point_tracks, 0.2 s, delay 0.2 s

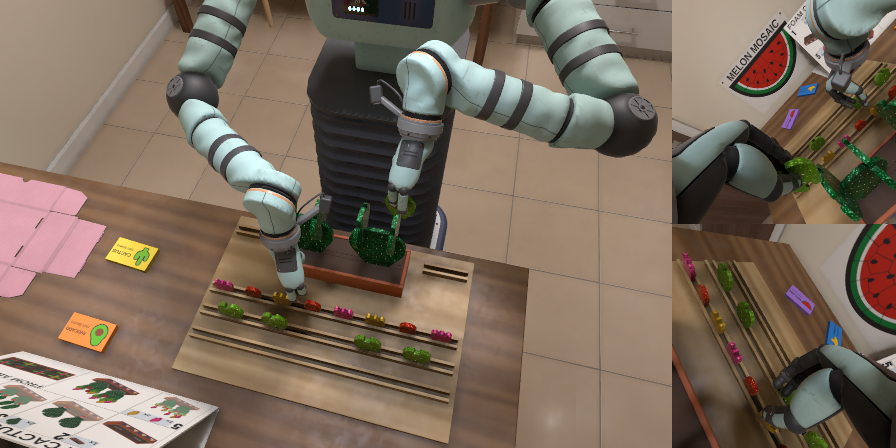R -65 98 912, 8 27 96, 6 96 -28, 21, tips 12 22 104, 18 56 106, 3 56 106. L 102 -39 813, 6 52 85, 27 -83 49, 4, tips 13 -31 104, 18 -46 106, 3 -49 105. Base. Camera 934, -6 -56 -83
0: (287.8, 264.6, 0.797)
1: (298.4, 266.5, 0.917)
2: (299.2, 289.0, 0.906)
3: (0.012, 0.022, 0.104)
4: (0.018, 0.056, 0.106)
5: (0.003, 0.056, 0.106)
10: (402.8, 150.5, 0.711)
11: (400.6, 192.6, 0.819)
12: (397.3, 204.9, 0.807)
13: (0.013, -0.031, 0.104)
14: (0.018, -0.046, 0.106)
15: (0.003, -0.049, 0.105)
base: (0.000, 0.000, 0.000)

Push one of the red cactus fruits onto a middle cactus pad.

0: (296.1, 291.8, 0.829)
1: (312.4, 286.6, 0.949)
2: (307.8, 308.2, 0.942)
3: (0.012, 0.023, 0.105)
4: (0.018, 0.055, 0.106)
10: (402.1, 142.3, 0.733)
11: (399.8, 185.4, 0.840)
12: (397.2, 195.1, 0.831)
13: (0.014, -0.034, 0.103)
14: (0.018, -0.043, 0.105)
15: (0.003, -0.050, 0.105)
